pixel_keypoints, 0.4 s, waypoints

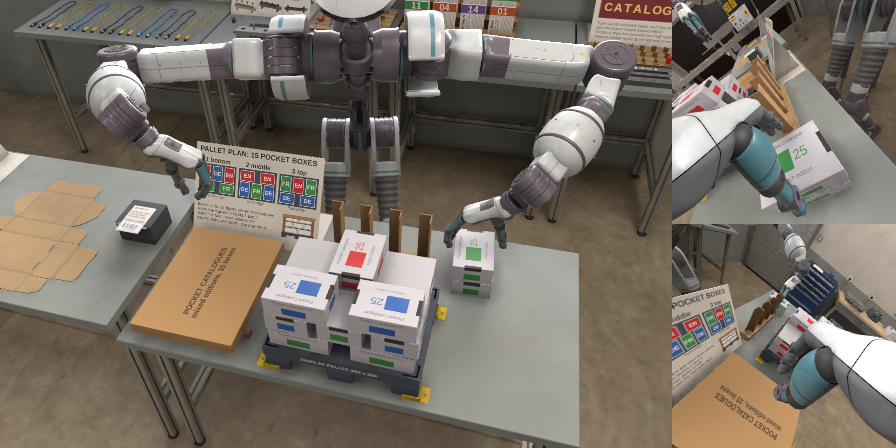R -369 -90 1537, 4 74 67, 99 8 -15, 20, tips 22 38 153, 30 78 155, 6 78 154. L 389 47 1663, 5 74 67, 98 9 -18, 119, tips 21 14 151, 30 -130 153, 6 -130 155. Base. Camera 2035, -5 -74 -67

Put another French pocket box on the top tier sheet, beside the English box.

R346389500t500500499i500500500m500501500 L640490516661539517611534514t500501500m500500500
